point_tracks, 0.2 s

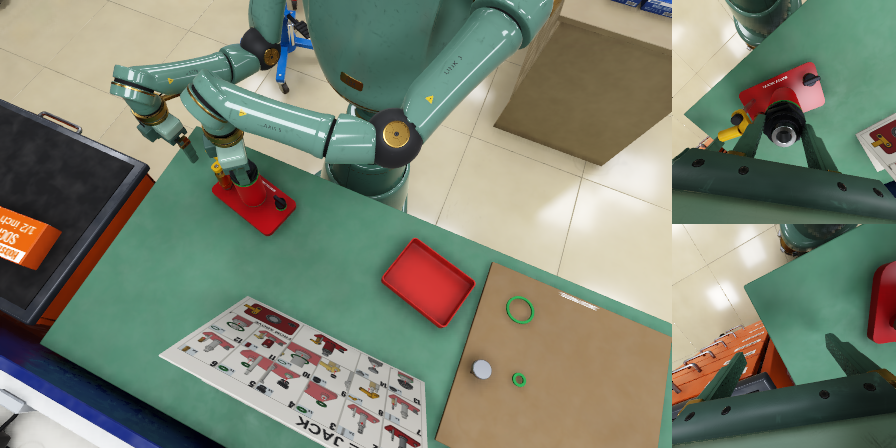R -397 -195 938, -1 37 93, 81 55 -21, 110. L -197 -118 788, -1 37 93, 26 90 -35, 51. Base. Camera 853, 1 -37 -93
0: (153.3, 113.5, 0.827)
1: (155.9, 131.4, 0.952)
2: (193.8, 157.7, 0.924)
10: (225.6, 132.4, 0.677)
11: (243.4, 181.1, 0.776)
12: (237.5, 152.3, 0.801)
base: (0.000, 0.000, 0.000)

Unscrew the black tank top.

0: (153.5, 113.1, 0.827)
1: (156.0, 131.1, 0.952)
2: (194.0, 157.4, 0.924)
10: (225.5, 130.3, 0.672)
11: (247.6, 176.1, 0.774)
12: (233.5, 154.1, 0.793)
